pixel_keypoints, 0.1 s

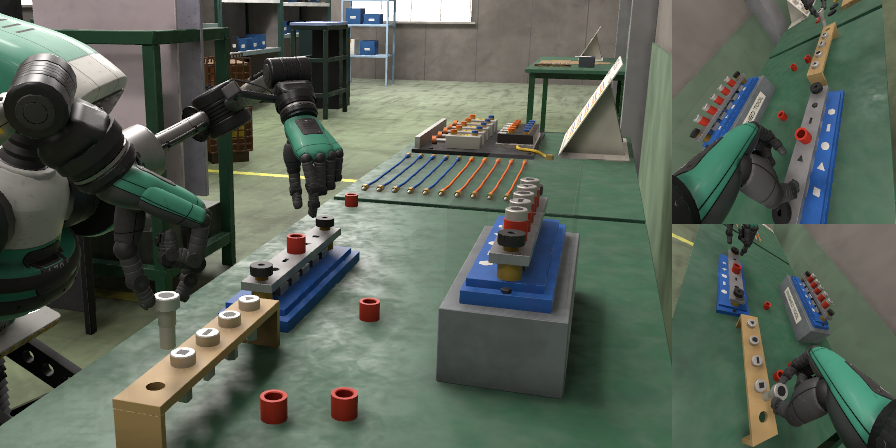R -164 65 778, -1 97 26, 83 -14 54, 10, tips 15 29 124, 16 64 126, 6 44 67, -10 40 59, -21 40 54. L -48 -30 1251, -1 97 25, -44 -23 87, 26, tips 15 -19 124, 15 -75 125, 6 -44 73, -10 -40 65, -22 -39 59. Base. Camera 410, 0 -97 -26

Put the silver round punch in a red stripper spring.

R349395563345570564362565557t502512497i501487496m500500497r500501498l500500499 L475352542468458541481466543t500500500m500500501r500500501l500500501 B500500500
